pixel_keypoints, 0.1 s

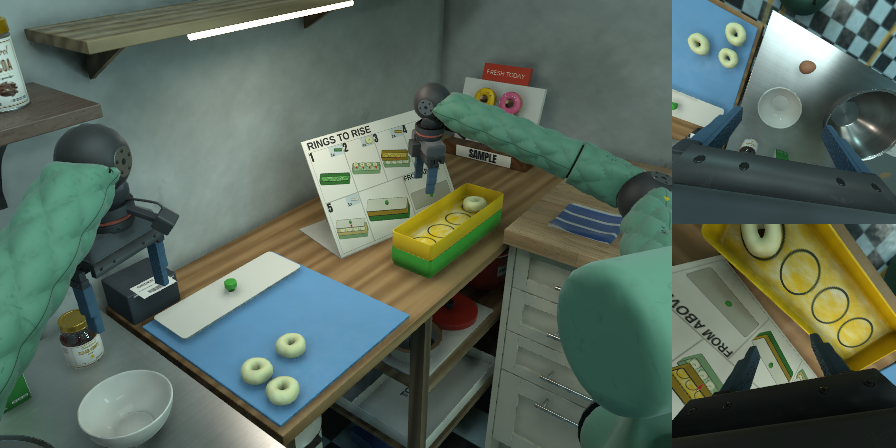R 221 -108 1435, -1 84 55, 23 53 -81, 71. L -287 104 798, 4 88 48, -48 44 -76, 110. Base. Camera 759, -4 -88 -48

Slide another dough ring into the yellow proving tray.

R568371476557424479570452479 B500500500
